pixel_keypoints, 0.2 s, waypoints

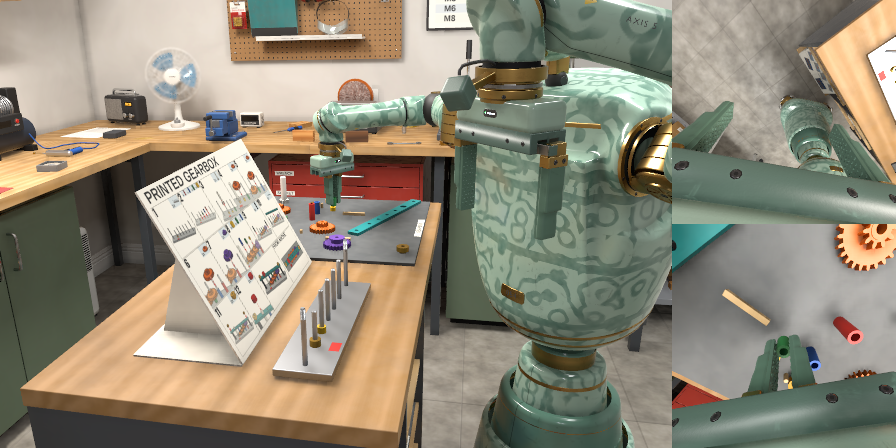R -7 -66 1609, 3 95 31, -78 22 -59, 14. L 178 -13 650, 3 95 31, -47 -26 84, 110. Base. Camera 490, -3 -95 -31

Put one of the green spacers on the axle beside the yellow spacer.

R495384495499450493493452498 L671311500 B500500500
